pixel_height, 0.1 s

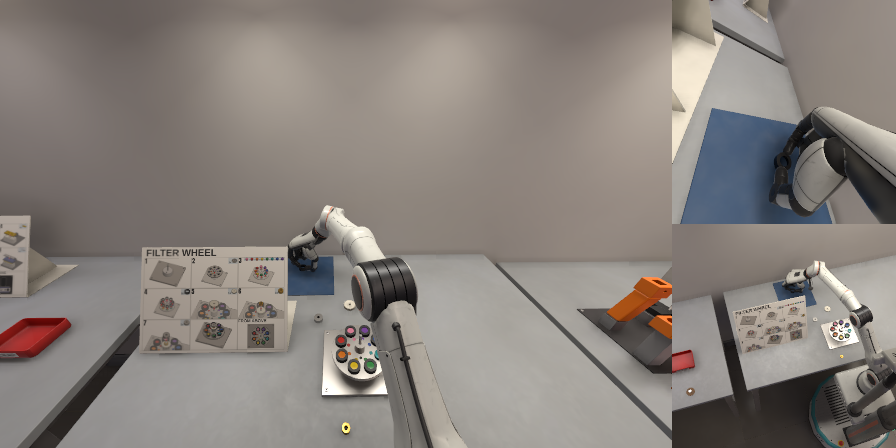R -138 609 750, 1 100 0, -87 0 50, 12, tips 24 42 154, 25 89 157, 9 63 90, -14 59 80, -31 59 73. Base. Camera 629, 0 47 88, 100 0 0

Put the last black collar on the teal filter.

R303268020500500500488t500505498i501496499m500501498r499502499l500500500 B500500500
